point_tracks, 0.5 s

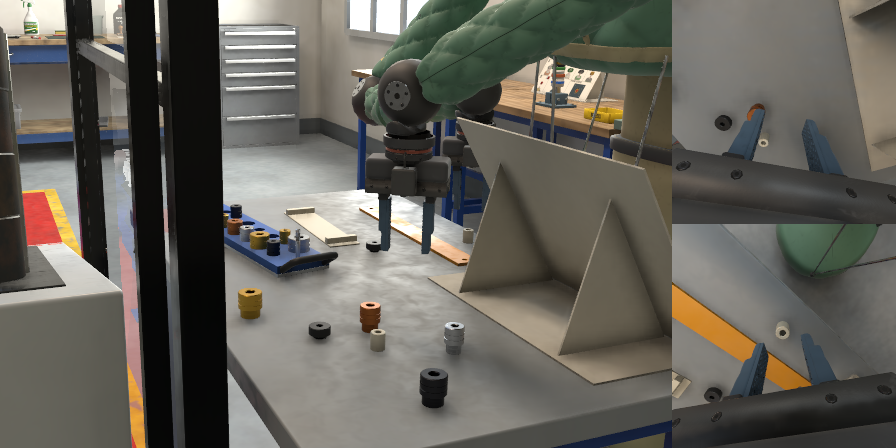R 251 -39 1594, -1 96 27, 98 7 -21, 40. L 97 26 1191, -1 96 27, 97 7 -22, 45. Base. Camera 462, 1 -96 -27
0: (473.3, 138.3, 1.561)
1: (453.9, 201.1, 1.600)
2: (486.3, 203.0, 1.587)
10: (407.7, 157.0, 1.159)
11: (428.2, 243.5, 1.184)
12: (381.7, 240.0, 1.199)
base: (0.000, 0.000, 0.000)

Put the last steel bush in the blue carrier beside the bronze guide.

0: (473.5, 138.4, 1.561)
1: (454.2, 201.2, 1.600)
2: (486.5, 203.1, 1.587)
10: (458.1, 192.4, 1.074)
11: (479.1, 284.9, 1.099)
12: (428.4, 280.6, 1.113)
